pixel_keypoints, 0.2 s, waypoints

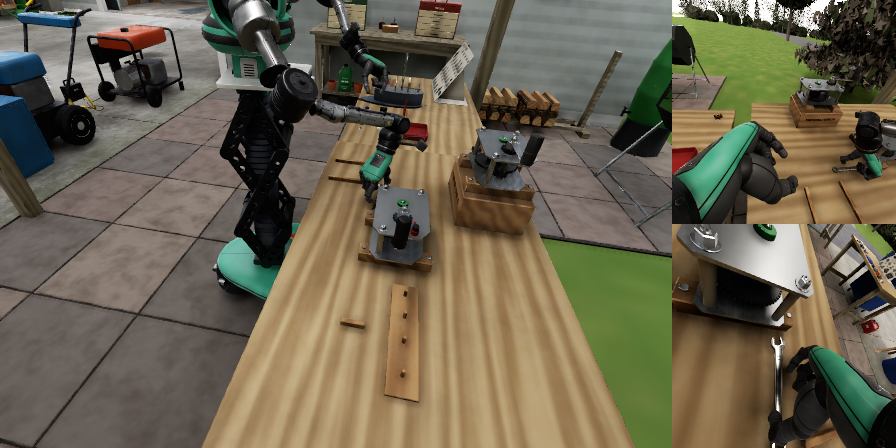R 133 -93 1065, 9 67 74, -67 59 -45, 39, tips 15 9 115, 15 84 116, 6 44 74, -10 41 66, -21 39 59. L 136 -467 1178, -9 99 -10, -100 -9 3, 17, tips 15 -25 124, 15 -69 125, 7 -43 75, -10 -40 66, -21 -40 59. Base. Camera 1447, 5 -78 -62

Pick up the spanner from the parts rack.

R541410501547446503534464499t500500500i500500500m500500499r500500499l500500500 L540251500533299500542300500t500500500i500500500m500500500r500500500l500500500
